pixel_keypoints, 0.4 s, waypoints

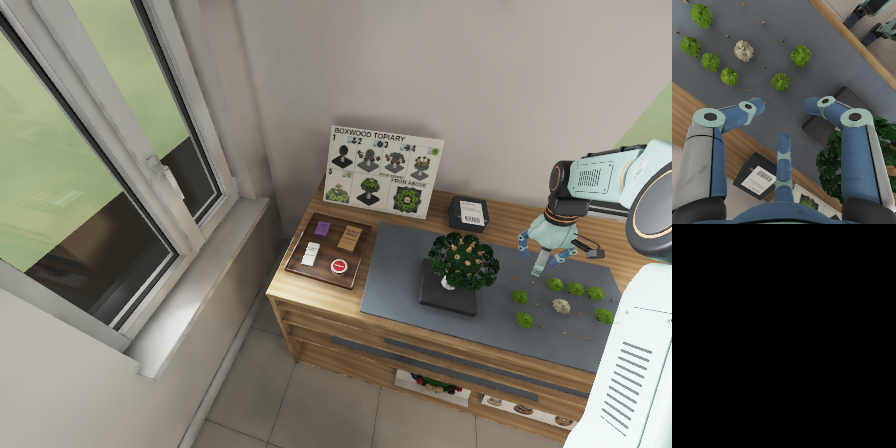R 522 98 701, 17 74 65, -98 4 22, 52, tips 0 -34 147, 29 17 147, -30 17 147. Base. Head 15 48. Camera 1570, 0 -67 -74

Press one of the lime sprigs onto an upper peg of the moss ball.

R715564612702605613679590618t500500500i500500500m500500500 B500500500
